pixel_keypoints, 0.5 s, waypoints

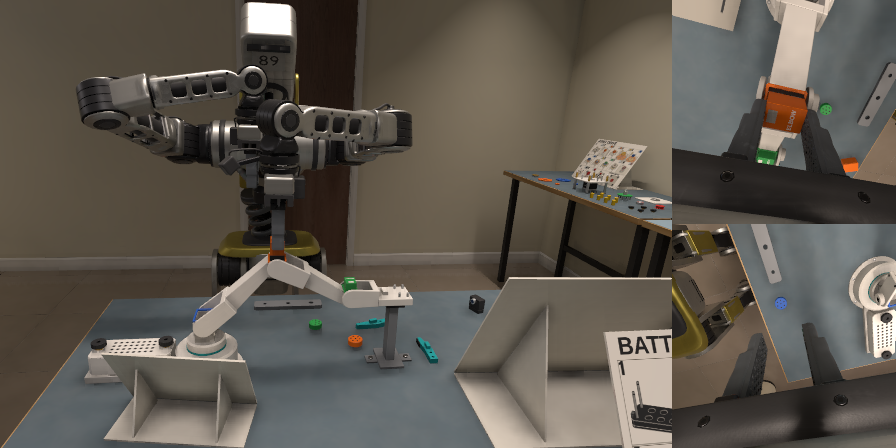R -182 -96 983, -4 96 28, 8 28 -96, 35. L -104 27 799, -5 96 28, -14 -28 95, 34. Base. Camera 513, 4 -96 -28

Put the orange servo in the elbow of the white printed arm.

R416350500 L441432503441525498441537510 B500500500
